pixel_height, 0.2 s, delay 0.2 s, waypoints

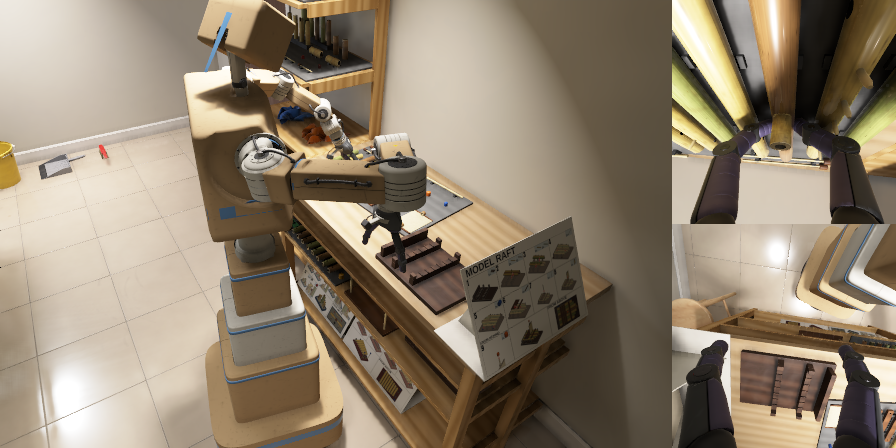R 133 806 939, -2 100 -5, -62 3 79, 126, tips 0 -74 146, 0 74 147. L 85 983 1730, 43 88 22, -61 10 79, 18, tips 0 17 146, 0 -17 146. Base. Camera 1010, 0 60 80, 100 -1 0

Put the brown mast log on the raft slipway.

R382252204500499500500t500500500i500500500 L354158056500499501485t500486495i500520492 B500500501
